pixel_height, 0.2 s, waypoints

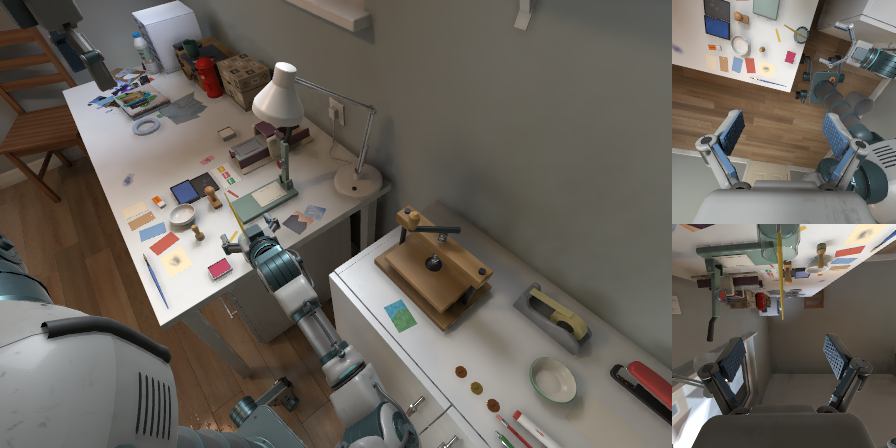R -247 598 482, -53 34 78, -83 0 -56, 96. L -408 246 521, 0 100 0, 76 0 -65, 96. Base. Camera 752, -4 78 63, 100 5 0

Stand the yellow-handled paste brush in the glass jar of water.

R245226169500500499500 L094078506500500500500 B500500500
